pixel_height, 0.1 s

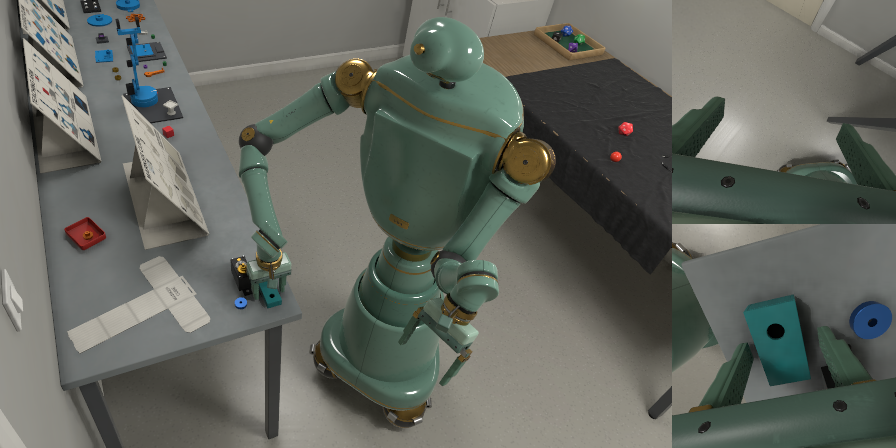R -78 1257 998, 0 100 0, -92 0 -40, 64. L 274 1017 649, -36 88 -30, -64 0 77, 110. Base. Camera 1280, 6 70 71, 100 -9 0

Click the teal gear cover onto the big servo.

R268290020500500500500 L423358263 B500500500
